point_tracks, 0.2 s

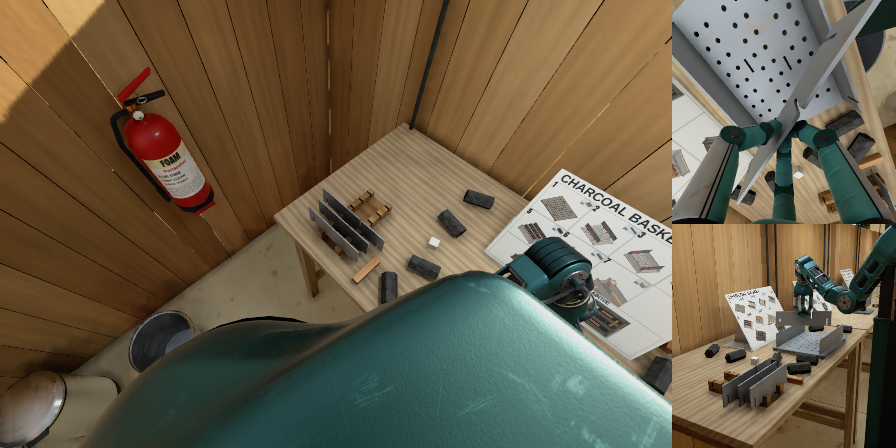R 399 200 616, 1 52 85, -95 -27 18, 0, tips 0 -11 152, 5 3 153, -5 3 151. Base. Camera 806, 0 -52 -86
0: (557.4, 299.7, 0.513)
1: (526.0, 317.7, 0.614)
2: (516.1, 314.6, 0.618)
3: (0.000, -0.011, 0.152)
4: (0.005, 0.003, 0.153)
5: (-0.005, 0.003, 0.151)
base: (0.000, 0.000, 0.000)

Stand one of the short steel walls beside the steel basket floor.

0: (580.9, 319.1, 0.496)
1: (551.4, 337.6, 0.593)
2: (528.7, 328.1, 0.604)
3: (0.000, 0.011, 0.138)
4: (-0.024, -0.013, 0.128)
5: (0.020, -0.012, 0.128)
